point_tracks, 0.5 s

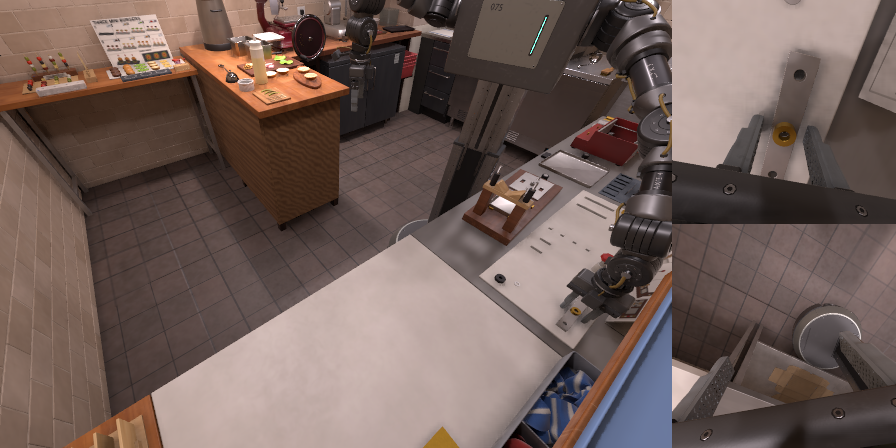R 76 -436 989, 0 71 71, 23 -69 69, 110. L 647 235 756, 0 70 71, 59 57 -57, 42. Base. Camera 1580, 0 -70 -71
0: (358.7, 61.9, 0.904)
1: (353.0, 107.2, 0.945)
2: (359.7, 92.9, 1.034)
10: (605.2, 285.9, 0.671)
11: (587.4, 319.0, 0.738)
12: (562.5, 301.6, 0.774)
base: (0.000, 0.000, 0.000)

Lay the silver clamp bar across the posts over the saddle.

0: (358.8, 61.9, 0.904)
1: (353.1, 107.1, 0.945)
2: (359.7, 92.9, 1.034)
10: (605.1, 286.1, 0.671)
11: (579.1, 313.5, 0.750)
12: (570.1, 307.2, 0.763)
